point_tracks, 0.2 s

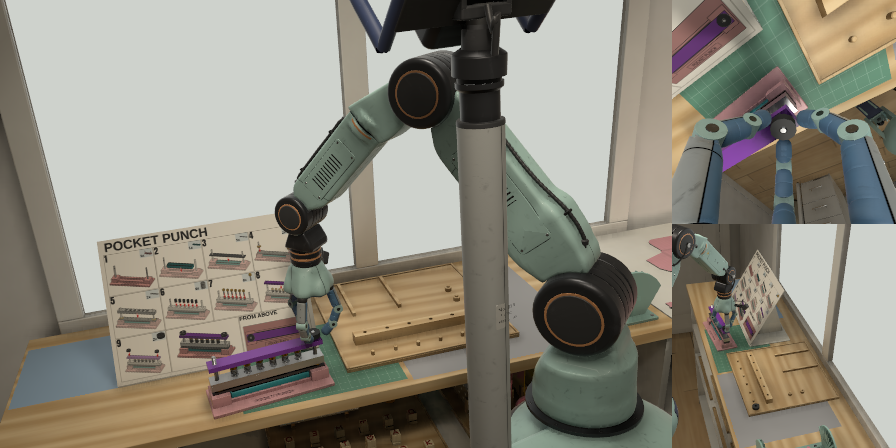R -45 207 1280, 7 92 38, 67 24 -70, 31, tips 0 -24 146, 20 12 147, -20 11 146. Base. Camera 787, -7 -92 -38
0: (306.8, 274.1, 1.234)
1: (303.7, 324.5, 1.298)
2: (320.7, 333.7, 1.262)
3: (0.000, -0.024, 0.146)
4: (0.020, 0.012, 0.147)
5: (-0.020, 0.011, 0.146)
base: (0.000, 0.000, 0.000)

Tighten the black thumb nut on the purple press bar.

0: (307.1, 274.0, 1.234)
1: (303.5, 324.4, 1.298)
2: (320.8, 333.6, 1.262)
5: (-0.019, 0.011, 0.146)
